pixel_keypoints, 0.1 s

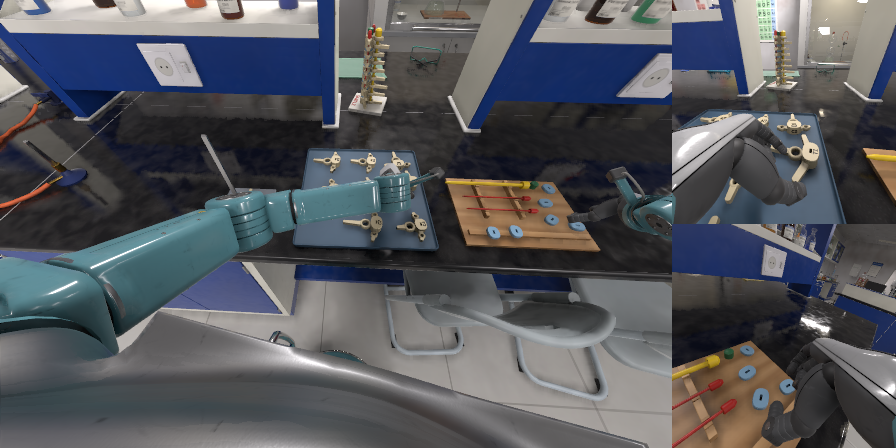R 587 -25 541, -14 18 97, 94 -28 19, 28, tips 16 17 107, 16 77 107, 6 43 74. L 191 -103 629, 59 23 78, 40 75 -52, 31, tips 15 -15 124, 15 -79 126, 6 -43 74. Base. Head 13 55. Camera 506, 0 -57 -82

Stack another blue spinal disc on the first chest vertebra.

R816462500732488499749478501t500500500i500500500m500500500 L553409510576447505564427511t500501500i500500500m500500500 B500500500
